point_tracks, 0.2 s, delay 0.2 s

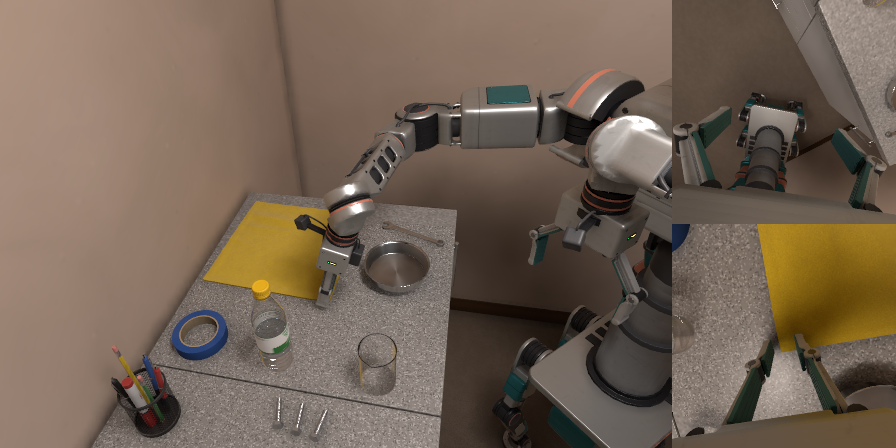R -22 151 1064, -18 71 68, 25 -63 73, 35. L 387 106 781, 7 77 64, -52 -51 68, 144. Camera 817, -7 -77 -64
0: (334.8, 255.0, 0.982)
1: (321.7, 300.4, 1.044)
2: (328.3, 282.3, 1.084)
10: (592.9, 232.5, 0.704)
11: (532.6, 259.7, 0.836)
12: (619.6, 321.3, 0.725)

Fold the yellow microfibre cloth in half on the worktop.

0: (335.2, 259.6, 0.990)
1: (322.2, 304.4, 1.052)
2: (328.7, 286.3, 1.092)
